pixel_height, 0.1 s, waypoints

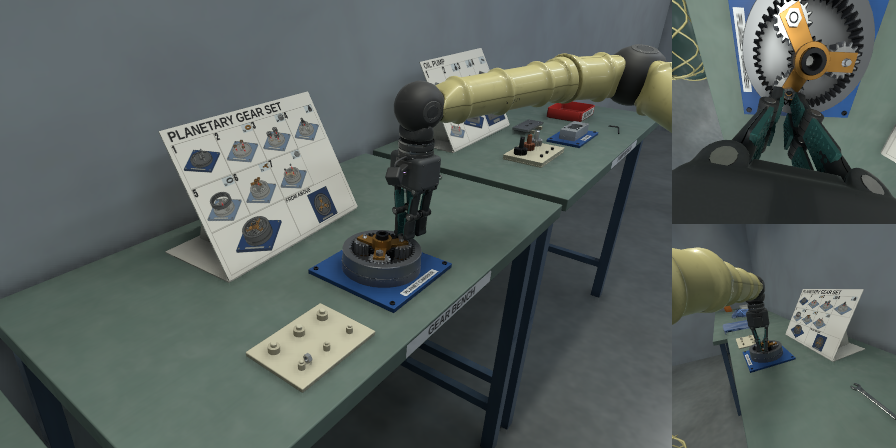R 144 446 893, 0 100 0, -58 0 82, 12. Base. Camera 530, 0 44 90, 100 0 0

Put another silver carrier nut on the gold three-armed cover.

R411229082500569500489 B500500500
